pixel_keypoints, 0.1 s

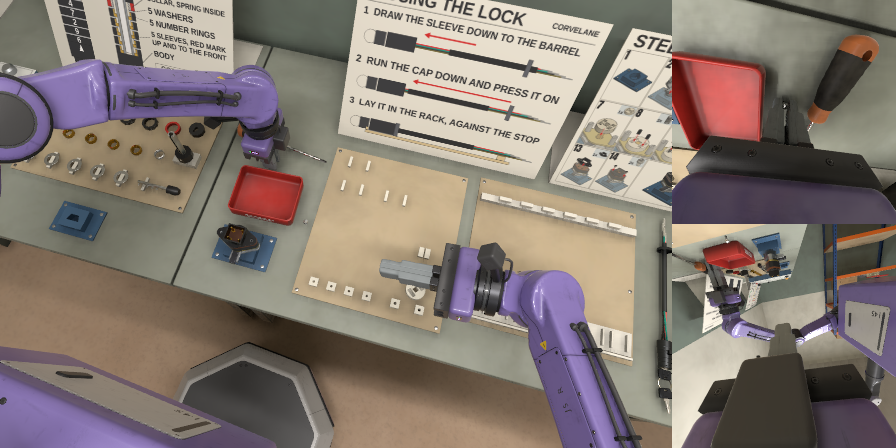R 78 66 619, -94 -17 30, -27 90 -35, 0. L -134 -132 876, 0 36 93, 27 -90 35, 8. Base. Camera 787, 0 -36 -93

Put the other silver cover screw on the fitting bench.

R636591500 L425355503437399501434411504 B500500500
